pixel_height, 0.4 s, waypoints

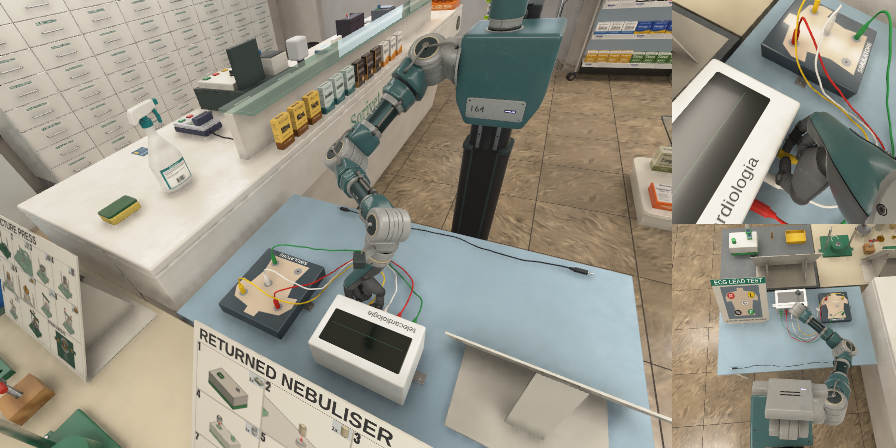R 1 639 416, 22 86 -46, -83 42 38, 0, tips 15 38 105, 18 58 107, 7 45 63, -10 43 55, -22 42 50. Base. Camera 669, -8 66 75, 99 12 0

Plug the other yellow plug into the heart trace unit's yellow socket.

R368315032499501501501t505519488i504482488m500500500r500500500l501500500 B500500500
